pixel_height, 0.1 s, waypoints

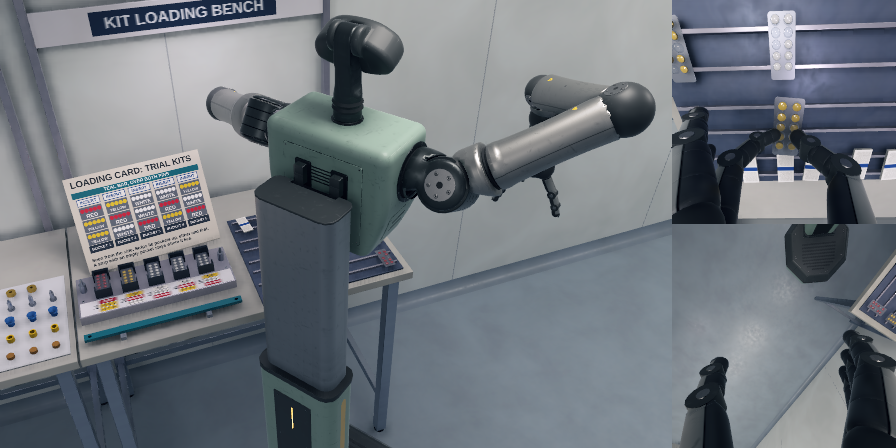R 489 913 1318, 0 100 0, -83 0 56, 126, tips 0 -75 145, 23 74 147, 0 74 147, -23 74 147. L -51 1227 1696, 0 100 1, -96 0 -27, 10, tips 0 16 145, 23 -88 141, 0 -11 147, -23 -87 141. Base. Camera 1312, 1 60 80, 100 -1 0

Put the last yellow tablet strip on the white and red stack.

R526200399 L288218091500501500490t500487494i500503502m500521489r500507504 B500500500
